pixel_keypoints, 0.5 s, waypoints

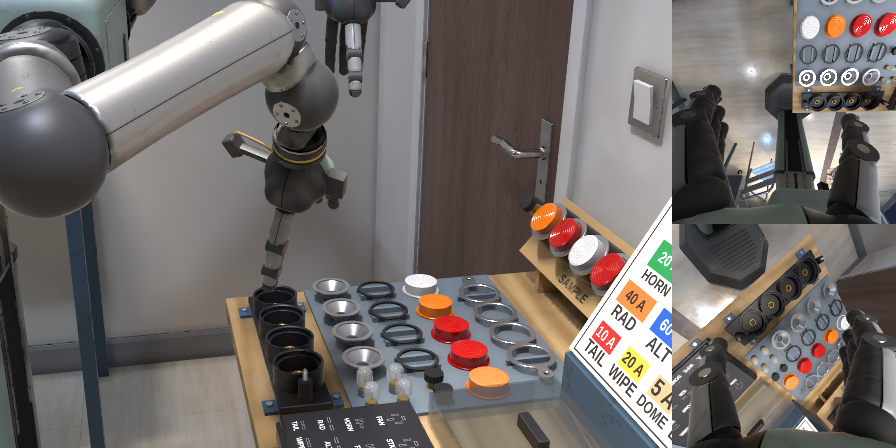R -51 13 1119, -7 63 77, 37 -70 61, 126, tips 0 -75 145, 23 74 147, 0 74 147, -23 74 147. L 21 -231 1406, -1 93 37, 11 37 -92, 126, tips 0 76 145, 23 -74 147, 0 -74 147, -23 -74 147. Base. Camera 646, 1 -93 -37

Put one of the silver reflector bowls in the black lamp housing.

R455399524430571499466465517 L512159501517292500507263500 B499501500
